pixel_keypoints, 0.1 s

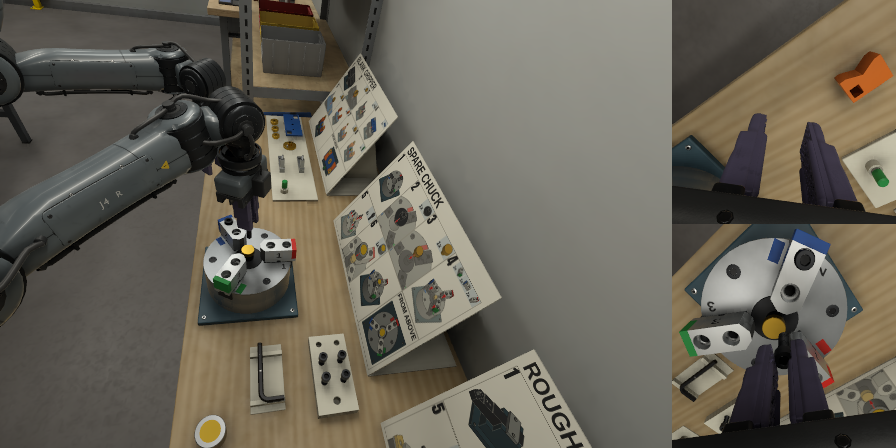R -167 -9 650, -9 72 69, 29 -65 70, 13. L -298 -143 834, -15 70 70, 56 -52 64, 30. Base. Camera 663, 15 -70 -70

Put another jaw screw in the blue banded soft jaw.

R393402520398485525404476511 L372344500 B500500500
